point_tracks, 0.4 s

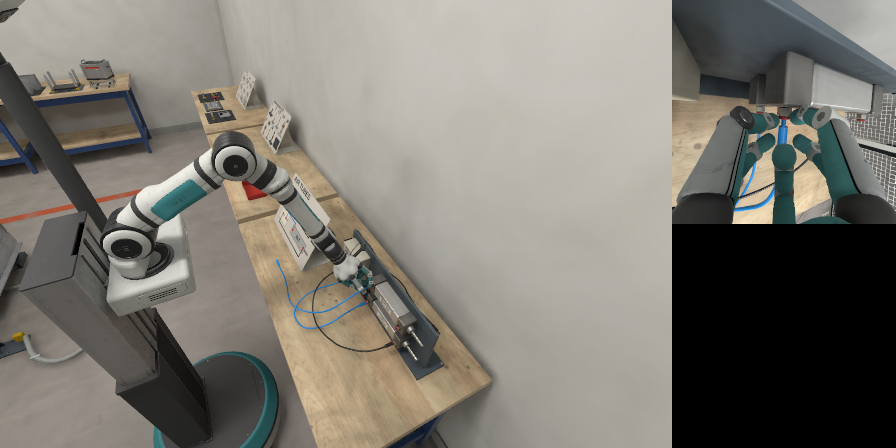R 98 235 1126, 56 74 37, -31 60 -74, 26, tips 0 -23 146, 25 -9 148, 10 17 143, 12 -17 93, -20 -4 145. Base. Camera 1090, 1 -76 -65
0: (343.6, 264.1, 1.082)
1: (363.0, 282.0, 1.143)
2: (360.0, 291.4, 1.109)
3: (0.000, -0.023, 0.146)
4: (0.025, -0.009, 0.148)
5: (0.010, 0.017, 0.143)
6: (0.012, -0.017, 0.093)
7: (-0.020, -0.004, 0.145)
base: (0.000, 0.000, 0.000)

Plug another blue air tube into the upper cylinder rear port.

0: (341.9, 265.5, 1.082)
1: (361.4, 283.3, 1.143)
2: (358.3, 292.7, 1.109)
4: (0.020, -0.007, 0.147)
5: (0.010, 0.016, 0.145)
7: (-0.018, -0.005, 0.146)
